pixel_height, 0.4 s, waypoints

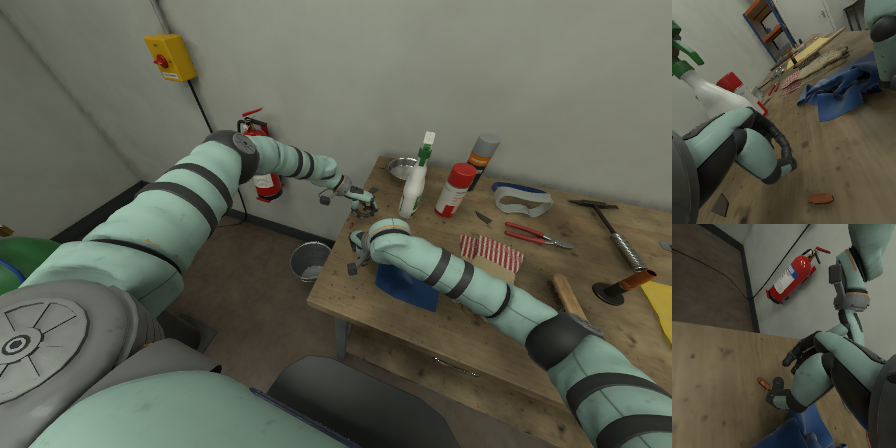R 49 513 335, 0 100 0, -36 0 93, 10, tips 14 23 90, 15 56 92, 5 36 63. L 89 515 479, 23 95 -20, -97 24 2, 0, tips 15 -33 90, 16 -42 91, 5 -38 54. Base. Head 22 46. Camera 709, -1 75 66, 100 2 0

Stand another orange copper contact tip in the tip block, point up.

R357255196500500500501t500499501i500500500m500500500 L367224163527540522501t500498499i500503499m500500500 B500500500
